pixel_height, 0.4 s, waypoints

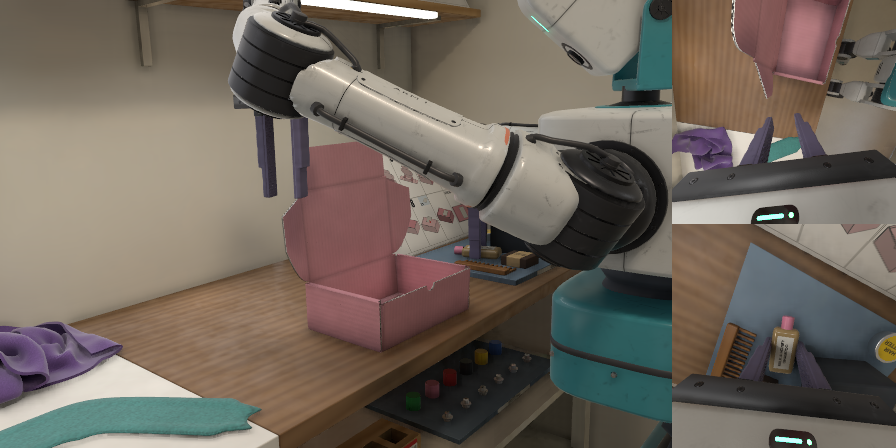R 313 353 1366, 1 100 0, 45 0 89, 44. L -80 125 889, 0 100 0, 91 0 -41, 39. Base. Camera 380, -1 20 98, 100 4 0

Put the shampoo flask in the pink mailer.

R477226082500500500494 L284188256 B500500500
